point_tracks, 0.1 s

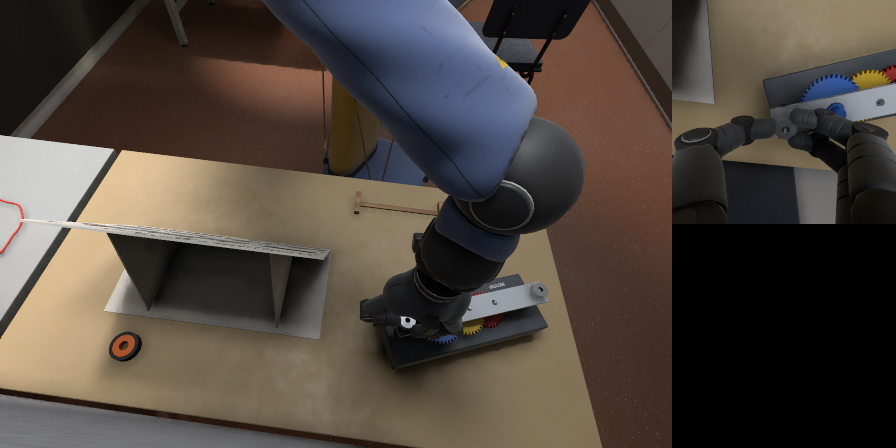R 115 163 549, -3 53 85, 100 6 0, 13, tips 0 -20 158, 15 15 160, -15 16 160. Base. Camera 1472, 4 -53 -85
0: (422.7, 297.0, 0.447)
1: (394.1, 320.8, 0.549)
2: (414.2, 321.9, 0.549)
3: (0.000, -0.020, 0.158)
4: (0.015, 0.015, 0.160)
5: (-0.015, 0.016, 0.160)
base: (0.000, 0.000, 0.000)

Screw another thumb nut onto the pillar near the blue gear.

0: (422.6, 296.2, 0.448)
1: (398.5, 318.1, 0.552)
2: (410.1, 323.8, 0.547)
3: (0.000, -0.018, 0.157)
4: (0.015, 0.012, 0.158)
5: (-0.015, 0.013, 0.159)
